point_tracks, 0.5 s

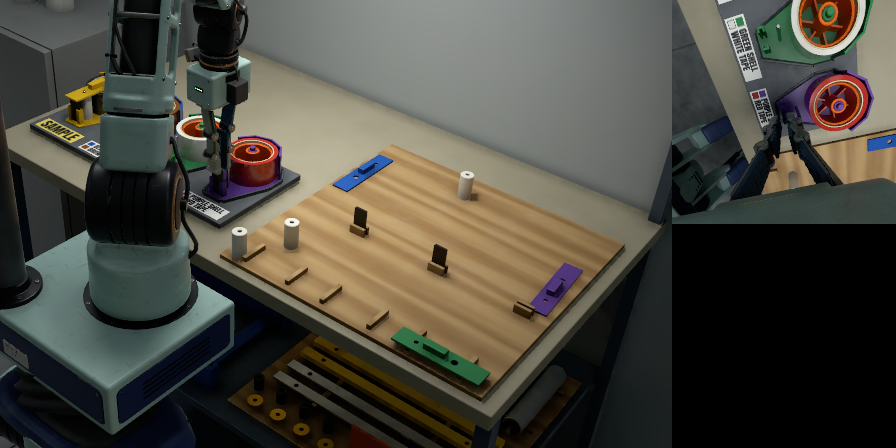R -203 -112 1659, -7 82 56, 59 -42 69, 12. Base. Camera 954, 7 -82 -57
0: (217.9, 96.6, 1.591)
1: (211.5, 162.1, 1.648)
2: (224.0, 155.2, 1.670)
base: (0.000, 0.000, 0.000)

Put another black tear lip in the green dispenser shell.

0: (252.6, 79.9, 1.544)
1: (248.9, 149.1, 1.599)
2: (253.1, 140.0, 1.625)
